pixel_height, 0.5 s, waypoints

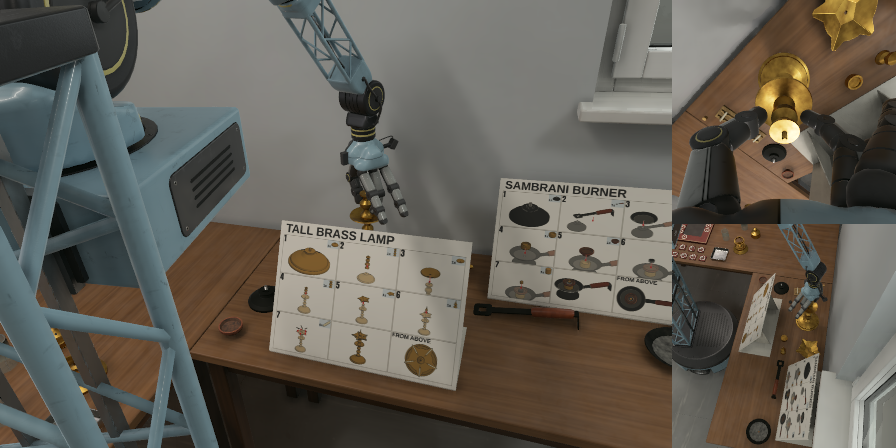R 36 597 1133, 0 100 -1, 49 0 -87, 45, tips 0 -35 176, 30 124 157, 0 33 178, -30 124 158. Camera 805, -4 50 86, 100 7 0

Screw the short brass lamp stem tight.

R365200208501398500501t500500500i500500500m500501500r500500500
